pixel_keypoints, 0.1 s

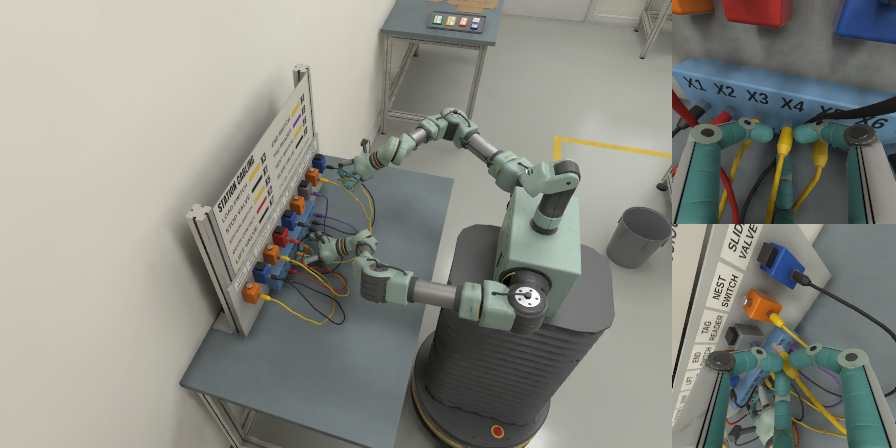R 24 -159 1601, -69 30 66, 67 62 41, 10, tips 0 -9 132, 14 6 132, -14 6 133. L -126 108 1583, -91 19 36, -14 -98 17, 25, tips 0 20 133, 19 -11 133, -17 -9 132. Base. Camera 1299, -3 -66 -75

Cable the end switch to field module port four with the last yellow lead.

R531411500504429501508434499t500500500i487498491m513498491 L500531494467533494471557493t500500500i499500500m497497501 B500500500
